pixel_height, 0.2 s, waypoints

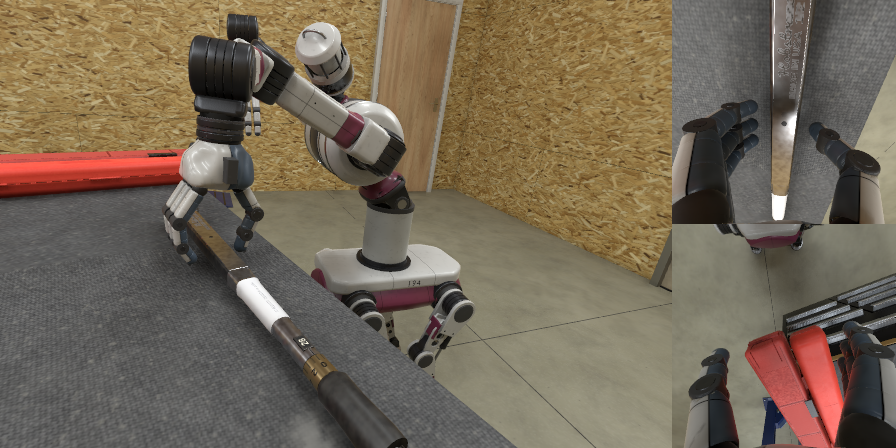R -237 126 1059, 2 100 1, 32 0 -95, 126, tips 0 -75 145, 23 74 147, 0 74 147, -23 74 147. L -157 227 499, -7 100 -5, 82 8 56, 59, tips 0 39 145, 23 -38 147, 0 -38 147, -23 -38 147. Camera 447, 3 34 94, 100 -8 0

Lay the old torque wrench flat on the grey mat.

R244125322 L214242221500500500496t500497500i500504500m500504500r500503500
